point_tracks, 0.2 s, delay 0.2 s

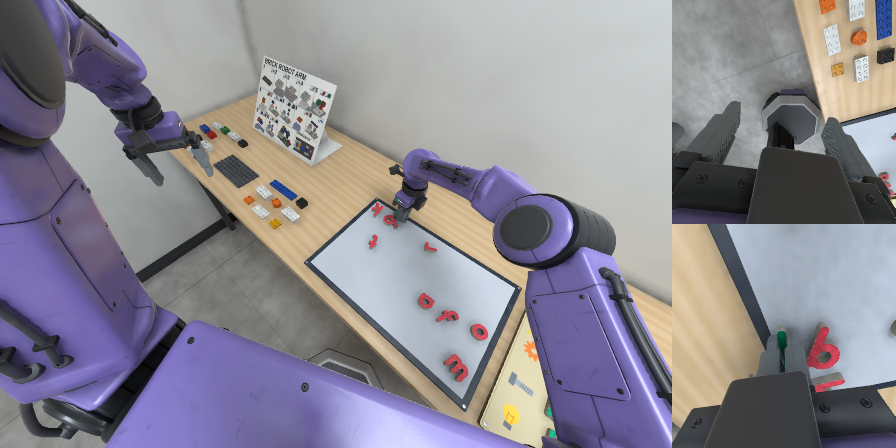R 221 -27 743, 0 59 81, -76 52 -38, 9. L -337 -112 495, 0 59 81, 96 -23 17, 94. Base. Camera 603, 0 -59 -81
0: (411.4, 189.3, 0.645)
1: (404.3, 212.8, 0.748)
2: (398.7, 217.2, 0.737)
10: (145.4, 120.5, 0.398)
11: (209.7, 167.5, 0.505)
12: (154.4, 177.5, 0.486)
base: (0.000, 0.000, 0.000)

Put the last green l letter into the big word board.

0: (417.2, 186.1, 0.621)
1: (407.8, 211.5, 0.722)
2: (404.0, 214.8, 0.714)
10: (145.4, 120.4, 0.398)
11: (209.8, 167.5, 0.505)
12: (154.4, 177.5, 0.486)
